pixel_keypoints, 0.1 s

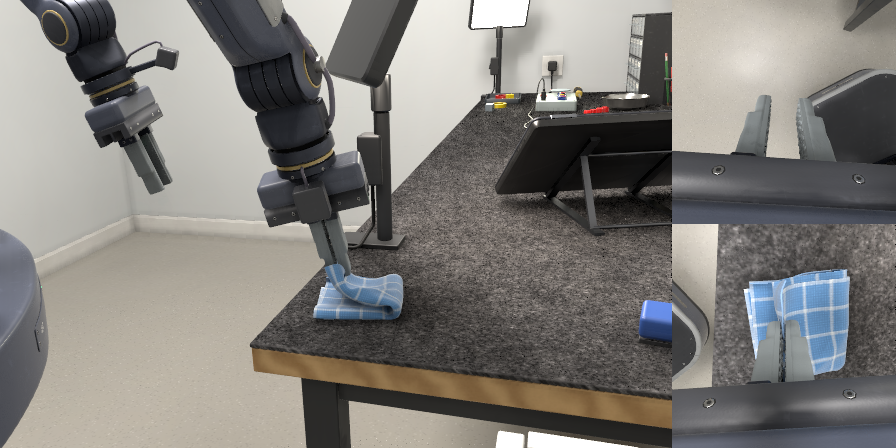R 2 46 708, 27 88 40, 96 -22 -15, 2. L -245 -60 858, 35 87 34, -12 40 -91, 21. Camera 297, -5 -95 -30

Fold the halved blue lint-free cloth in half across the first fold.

R462434507479579508507570505 L282311500316442497329425502
